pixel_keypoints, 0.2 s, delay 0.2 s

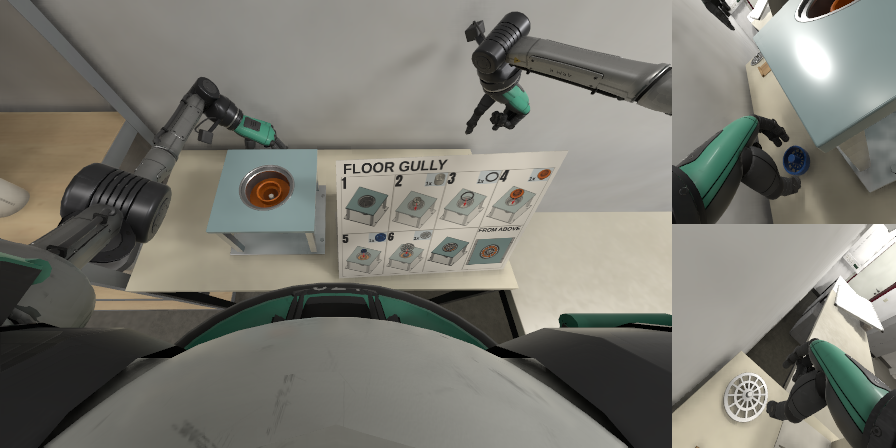R 371 -243 561, 0 44 90, 98 -16 8, 37, tips 15 11 125, 15 82 126, 6 43 74, -9 40 66, -21 39 59. L -204 -197 686, 0 43 90, -100 0 0, 55, tips 15 -12 125, 24 -82 125, 7 -82 126, -10 -40 66, -22 -39 59. Base. Head 0 62. Camera 572, 0 -43 -90

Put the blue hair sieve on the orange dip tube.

R681282500634356499657352500t500500500i500500500m500500500r500501500l501500499 L422361518421407516447407516t500500500i500500500m500500500r500500500l500500500 B500500500 E500499
